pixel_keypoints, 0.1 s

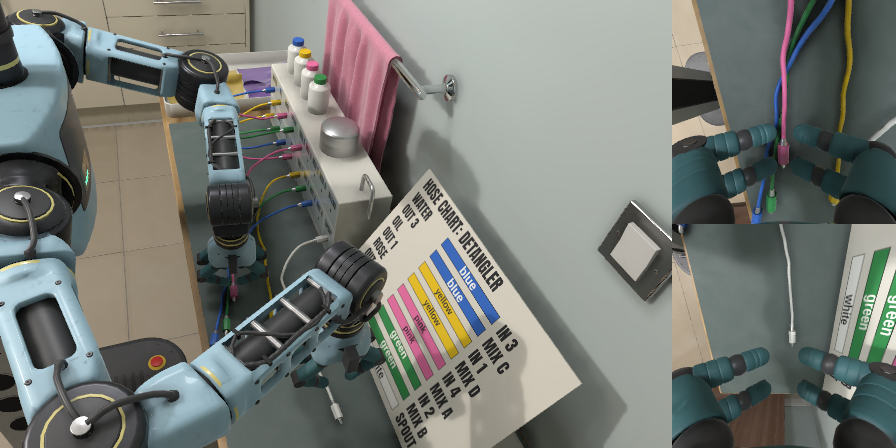R -7 219 752, -10 71 69, 94 -17 31, 24, tips 19 -20 109, 19 20 109, -19 20 109, -19 -20 109. L -198 104 982, -13 61 78, 98 -5 20, 13, tips 19 15 108, 19 -14 108, -19 -14 108, -19 14 108. Base. Camera 1590, 10 -71 -69

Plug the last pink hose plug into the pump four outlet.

R503651500480726500508715500t500500500i500501499m500500500r500499499 L395528505407581505386583504t500499500i500499501m500499501r500501501
